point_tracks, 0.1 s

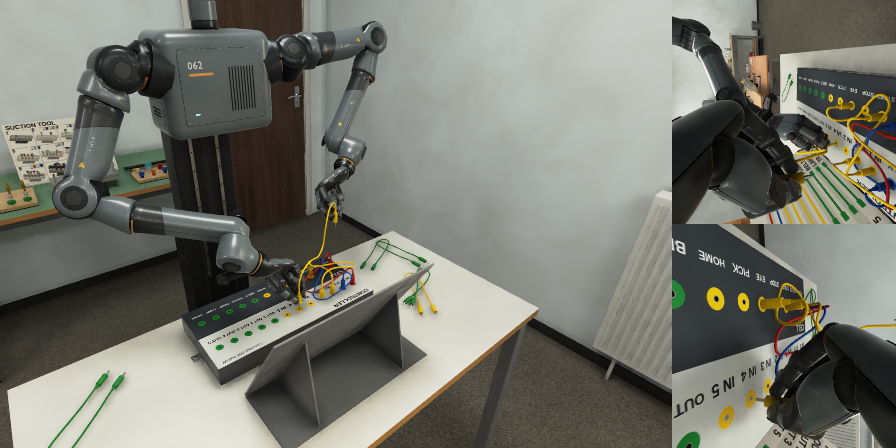R -105 192 1068, 57 81 14, 36 -40 84, 4, tips 17 36 124, 24 55 125, 6 58 125, -14 43 57. L -6 -28 1155, 23 93 -30, 95 -13 29, 5, tips 17 -34 124, 24 -55 124, 6 -56 125, -13 -42 58. Base. Camera 763, 2 -89 -46
0: (268.4, 259.4, 1.051)
1: (293.3, 297.8, 1.058)
2: (297.3, 292.8, 1.078)
3: (0.017, 0.036, 0.124)
4: (0.024, 0.055, 0.125)
5: (0.006, 0.058, 0.125)
6: (-0.014, 0.043, 0.057)
10: (323.8, 176.1, 1.192)
11: (337.0, 212.7, 1.159)
12: (328.7, 213.9, 1.152)
13: (0.017, -0.034, 0.124)
14: (0.024, -0.055, 0.124)
15: (0.006, -0.056, 0.125)
16: (-0.013, -0.042, 0.058)
base: (0.000, 0.000, 0.000)

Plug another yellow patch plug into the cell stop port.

0: (268.5, 260.1, 1.052)
1: (293.7, 298.1, 1.061)
2: (297.0, 293.9, 1.078)
3: (0.018, 0.046, 0.121)
4: (0.024, 0.052, 0.123)
5: (0.006, 0.052, 0.123)
10: (323.8, 176.1, 1.192)
11: (336.1, 212.8, 1.158)
12: (329.5, 213.7, 1.152)
13: (0.017, -0.041, 0.122)
14: (0.024, -0.053, 0.124)
15: (0.006, -0.051, 0.123)
16: (-0.014, -0.042, 0.058)
